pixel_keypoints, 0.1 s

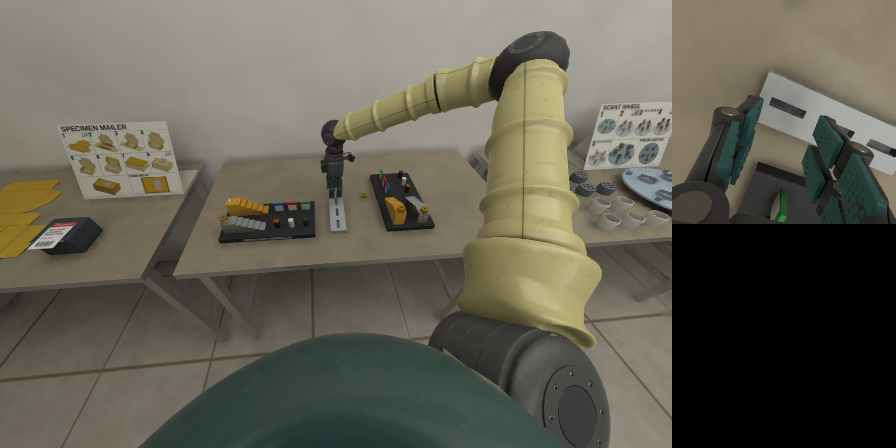R -7 -140 908, -1 68 74, 18 73 -67, 48. Base. Head -28 47. Camera 654, 0 -68 -73

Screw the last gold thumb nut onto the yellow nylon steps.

R512406530508437525514452529 B500500500 E500500
